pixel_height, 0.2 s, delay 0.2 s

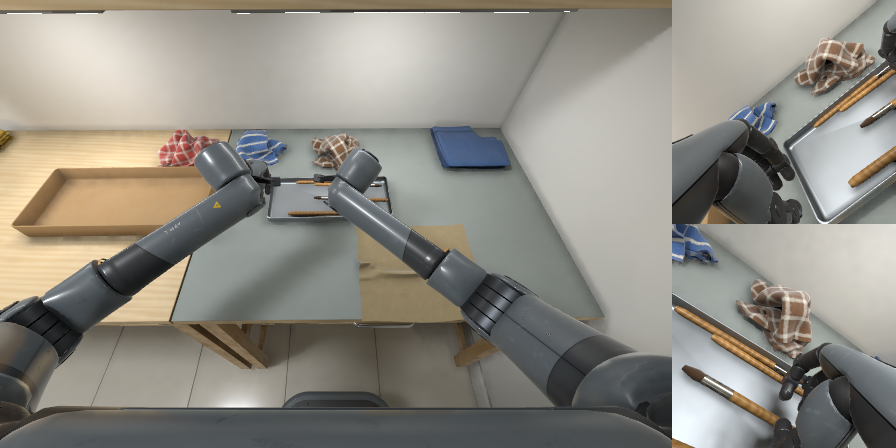R 47 602 533, 0 100 0, 14 0 99, 8, tips 17 29 107, 25 64 109, 6 44 75, -13 40 67. L -185 547 481, 0 100 0, 0 0 -100, 19, tips 17 -29 123, 25 -65 124, 6 -65 124, -13 -40 67. Base. Head 0 54. Camera 629, 0 81 58, 100 0 0

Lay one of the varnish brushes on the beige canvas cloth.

R351198009500502500501t499500500i500500500m500500499r500500500 L262194082500500500501t500500500i500500500m500500500r500500500 B500500500
